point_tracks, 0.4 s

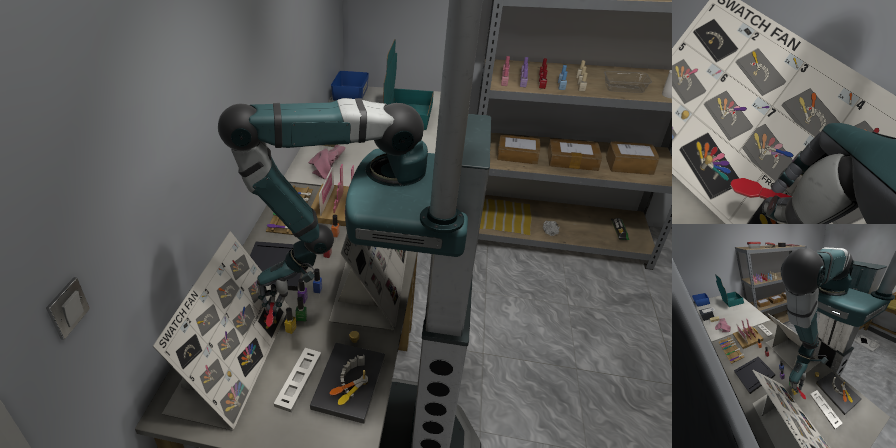R -171 218 1472, -7 91 42, -99 -12 9, 0, tips 16 36 124, 16 56 125, 6 45 62. Base. Camera 1193, -3 -80 -60
0: (271.2, 265.8, 1.422)
1: (274.0, 305.9, 1.471)
2: (266.6, 304.9, 1.473)
3: (0.016, 0.036, 0.124)
4: (0.016, 0.056, 0.125)
5: (0.006, 0.045, 0.062)
base: (0.000, 0.000, 0.000)

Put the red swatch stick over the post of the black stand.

0: (286.3, 295.7, 1.378)
1: (285.2, 343.0, 1.389)
2: (277.3, 342.0, 1.390)
3: (0.017, 0.043, 0.122)
4: (0.018, 0.048, 0.123)
base: (0.000, 0.000, -0.001)
